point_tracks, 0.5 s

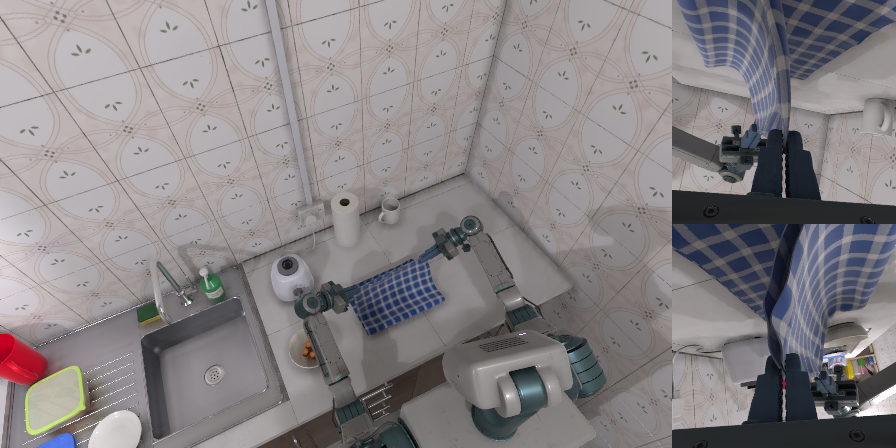R 329 128 1459, -76 57 31, 23 69 -69, 3. L 70 236 1388, 78 -15 61, -58 -54 61, 3. Camera 2236, -8 -63 -77
0: (450.0, 239.3, 1.422)
1: (421.5, 254.8, 1.467)
2: (423.9, 259.3, 1.451)
10: (328.1, 298.2, 1.315)
11: (352.7, 287.1, 1.395)
12: (356.6, 291.1, 1.381)

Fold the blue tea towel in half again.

0: (442.0, 239.8, 1.481)
1: (415.1, 254.7, 1.529)
2: (416.8, 258.4, 1.514)
10: (325.4, 296.0, 1.374)
11: (348.5, 285.7, 1.457)
12: (352.0, 288.9, 1.444)
